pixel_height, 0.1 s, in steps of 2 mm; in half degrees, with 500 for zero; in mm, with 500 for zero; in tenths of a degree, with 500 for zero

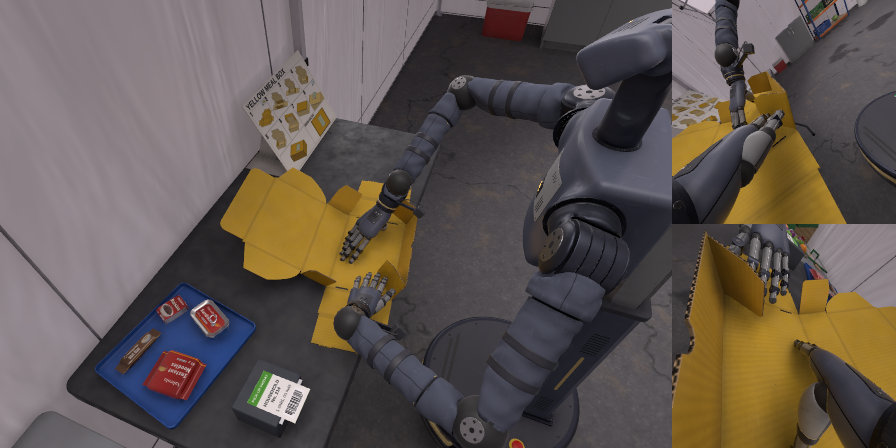R 84 1006 830, 1 100 2, -80 2 -60, 96, tips -21 -27 105, 26 141 101, 3 153 102, -12 144 99, -33 115 94. L 66 993 591, 6 98 17, -32 18 -93, 29, tips 55 -104 74, 27 -143 97, 4 -153 103, -17 -145 97, -40 -122 86. Base. Camera 1759, -2 73 68, 100 3 0

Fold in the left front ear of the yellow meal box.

R374249370500500496500t508502505i500499501m501490510r500500501l500500500 L370312382499501500501t500499500i500499499m500498498r500500500l500500500 B500500500
